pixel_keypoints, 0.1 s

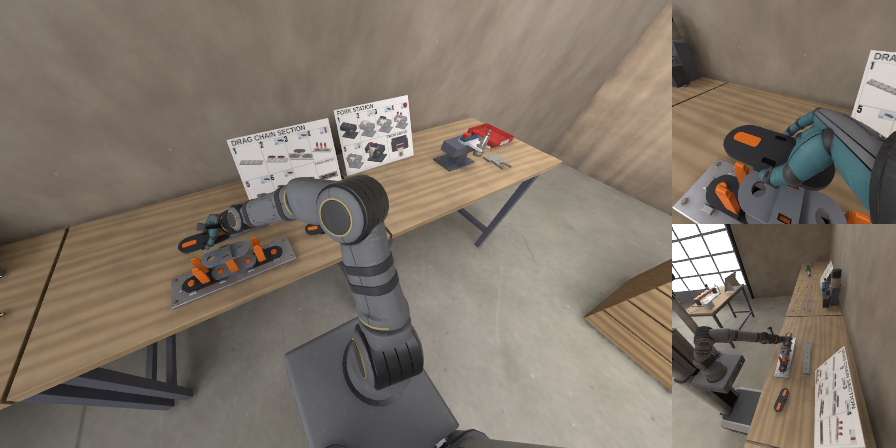R -380 42 662, -58 71 39, -44 -68 59, 34, tips 13 7 105, 13 70 105, 5 37 53. Base. Head -26 49. Camera 686, 0 -66 -75

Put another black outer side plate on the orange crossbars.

R375494479359547485359531472t501516499i501485498m500500500 E501500
